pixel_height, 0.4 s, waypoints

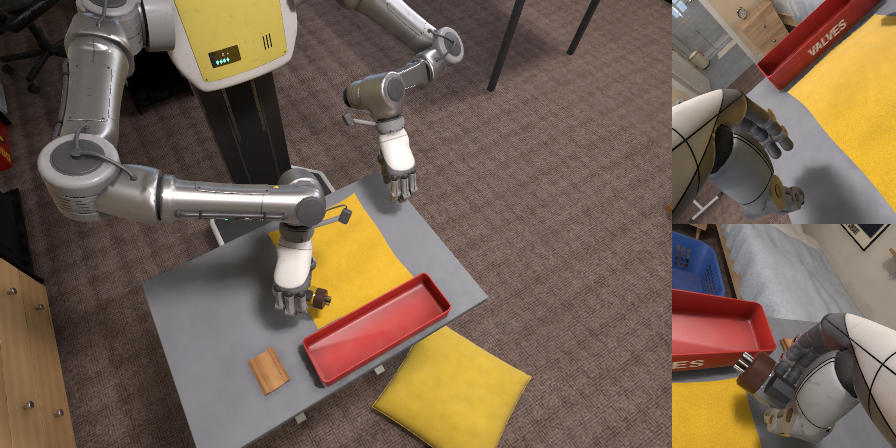R -99 802 342, 0 100 -1, -22 -1 -97, 36, tips 14 24 134, 25 77 135, 6 76 135, -11 76 131. L 100 814 621, 0 100 0, -35 0 94, 41, tips 14 -22 134, 25 -80 136, 6 -80 135, -11 -80 131. Base. Camera 891, -3 84 54, 100 4 0

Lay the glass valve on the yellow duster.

R322264086501466500485t500514497i499492498m500496499r500497499 L390187077500500500499t500500500i500500500m500500501r500500500 B500500500
